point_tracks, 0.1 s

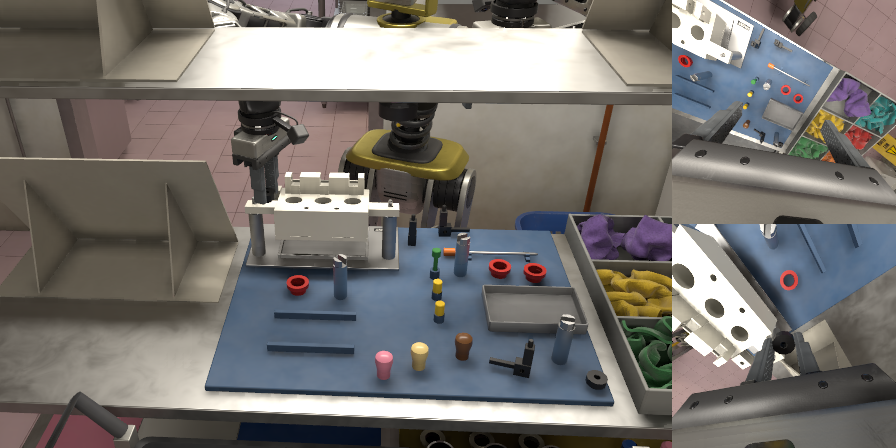R -121 -56 1144, 2 84 54, -44 49 -75, 29. L 273 -208 1078, 2 84 54, 99 -10 13, 110. Base. Camera 1637, -2 -84 -54
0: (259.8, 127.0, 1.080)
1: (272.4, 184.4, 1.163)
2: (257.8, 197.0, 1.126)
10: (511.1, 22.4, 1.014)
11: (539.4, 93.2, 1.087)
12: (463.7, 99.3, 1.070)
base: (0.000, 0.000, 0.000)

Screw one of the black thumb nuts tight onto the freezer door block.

0: (258.7, 126.1, 1.083)
1: (268.8, 183.6, 1.166)
2: (259.2, 195.6, 1.130)
10: (511.0, 22.5, 1.014)
11: (539.3, 93.2, 1.087)
12: (463.6, 99.4, 1.070)
